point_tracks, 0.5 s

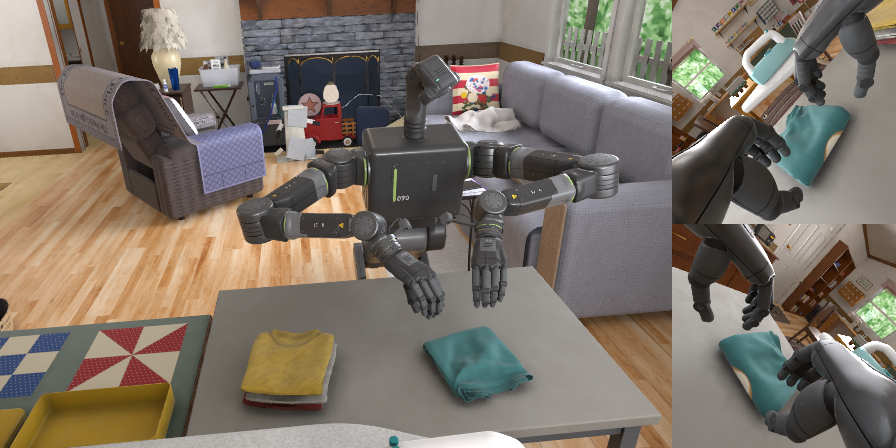R 199 186 1141, 22 96 17, 67 -2 -74, 40, tips 15 20 125, 21 74 126, 4 74 125, -13 75 122, -28 77 109. L 326 168 1169, 0 99 13, 28 -12 95, 40, tips 15 -20 124, 21 -74 125, 4 -74 125, -12 -75 122, -27 -77 109. Base. Camera 1547, -4 -90 -42
0: (414.1, 255.7, 1.120)
1: (414.4, 305.9, 1.163)
2: (435.8, 308.6, 1.118)
3: (0.015, 0.020, 0.125)
4: (0.021, 0.074, 0.126)
5: (0.004, 0.074, 0.125)
6: (-0.013, 0.075, 0.122)
7: (-0.028, 0.077, 0.109)
10: (480.7, 244.9, 1.153)
11: (479.0, 293.8, 1.197)
12: (478.6, 300.7, 1.140)
13: (0.015, -0.020, 0.124)
14: (0.021, -0.074, 0.125)
15: (0.004, -0.074, 0.125)
16: (-0.012, -0.075, 0.122)
17: (-0.027, -0.077, 0.109)
base: (0.000, 0.000, 0.000)

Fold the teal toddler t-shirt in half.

0: (413.4, 271.5, 1.157)
1: (419.5, 324.6, 1.171)
2: (439.8, 322.0, 1.126)
7: (-0.027, 0.077, 0.109)
10: (471.9, 261.6, 1.188)
11: (476.5, 313.6, 1.202)
12: (475.9, 315.3, 1.145)
13: (0.015, -0.019, 0.124)
